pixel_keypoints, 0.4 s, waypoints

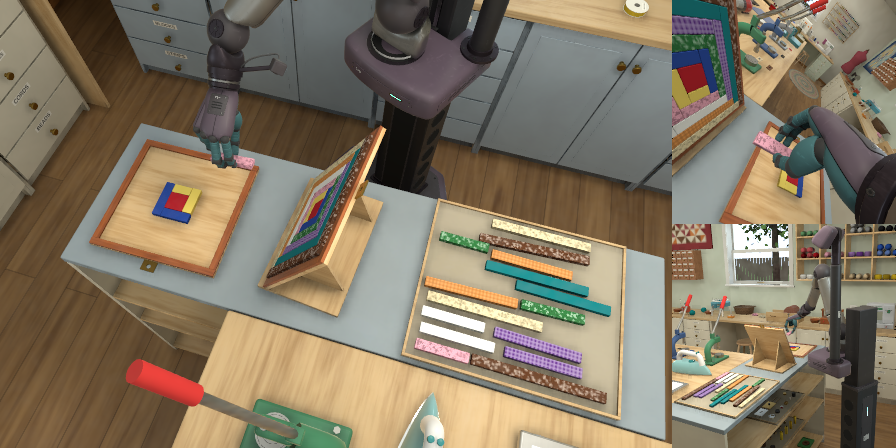R -211 -137 994, -1 59 81, -24 78 -58, 17, tips 15 30 124, 24 61 125, 6 62 125, -10 43 56, -22 42 51. Base. Camera 1894, 1 -45 -89

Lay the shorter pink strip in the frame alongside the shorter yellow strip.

R349352629359413606354422613t501510497i499496499m500495498r500499500l501500500 B500500500
